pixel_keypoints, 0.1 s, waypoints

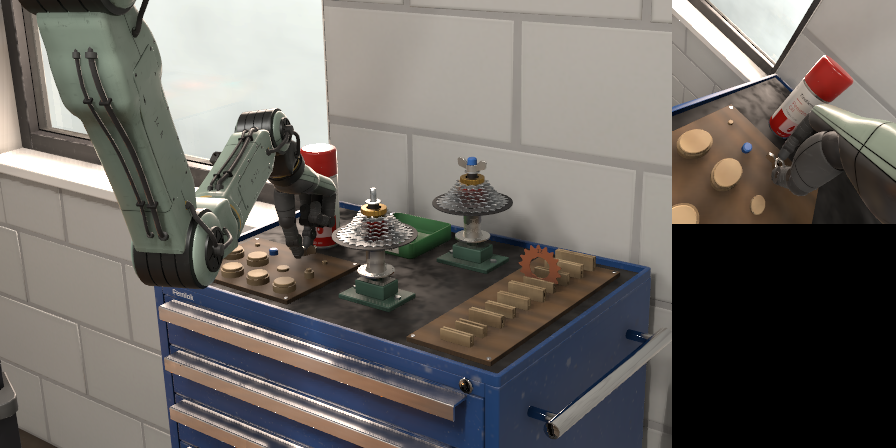R -56 34 1830, 5 94 35, 49 -33 81, 5, tips 19 39 148, 21 73 150, 8 54 76, -13 52 68. Base. Camera 656, -5 -94 -33

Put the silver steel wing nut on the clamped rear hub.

R462423499464527500469521497t500504499i500496499m500499505r500498504 B500500500
